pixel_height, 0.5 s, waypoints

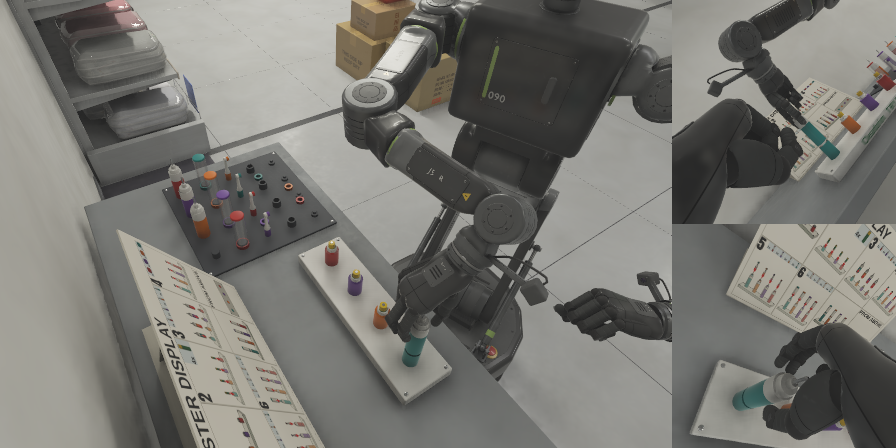R 148 603 359, 0 100 0, -94 0 -34, 42, tips 14 18 124, 24 76 126, 7 75 125, -10 40 66, -21 39 59. L 386 624 371, -79 61 -10, 62 77 -15, 0, tips 35 -65 102, 21 -42 64, 6 -40 64, -10 -38 59, -22 -37 55. Base. Camera 741, 1 72 70, 100 -2 0

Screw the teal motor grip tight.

R420324138500386500501t500500500i500500500m500500500r500500500l500500500 L558326117500500500500t500500499i500500500m500500500r500500500l500500500 B500500500
